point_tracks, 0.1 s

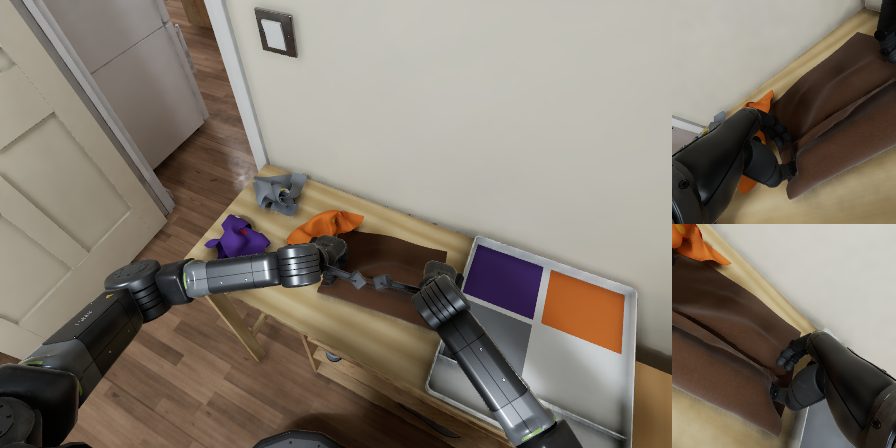R 199 154 803, 5 58 81, 35 -77 53, 30, tips 15 24 125, 24 69 125, 6 70 125, -10 41 63, -21 39 59. L -2 108 846, 5 58 81, -36 77 -53, 30, tips 15 -24 124, 24 -70 125, 6 -69 125, -10 -41 65, -21 -39 59. Base. Camera 1613, -5 -58 -81
0: (435.7, 267.1, 0.705)
1: (423.7, 303.8, 0.790)
2: (428.7, 283.6, 0.816)
3: (0.015, 0.024, 0.125)
4: (0.024, 0.069, 0.125)
5: (0.006, 0.070, 0.125)
6: (-0.010, 0.041, 0.063)
7: (-0.021, 0.039, 0.059)
10: (330.8, 241.7, 0.749)
11: (330.1, 279.3, 0.832)
12: (337.9, 261.1, 0.859)
13: (0.015, -0.024, 0.124)
14: (0.024, -0.070, 0.125)
15: (0.006, -0.069, 0.125)
16: (-0.010, -0.041, 0.065)
17: (-0.021, -0.039, 0.059)
base: (0.000, 0.000, 0.000)

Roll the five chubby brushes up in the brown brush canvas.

0: (435.7, 267.1, 0.705)
1: (423.7, 303.7, 0.790)
2: (428.7, 283.8, 0.816)
4: (0.024, 0.070, 0.125)
5: (0.006, 0.070, 0.126)
6: (-0.010, 0.041, 0.064)
10: (330.7, 241.8, 0.749)
11: (330.1, 279.3, 0.833)
12: (337.9, 261.1, 0.859)
13: (0.015, -0.025, 0.124)
14: (0.024, -0.069, 0.125)
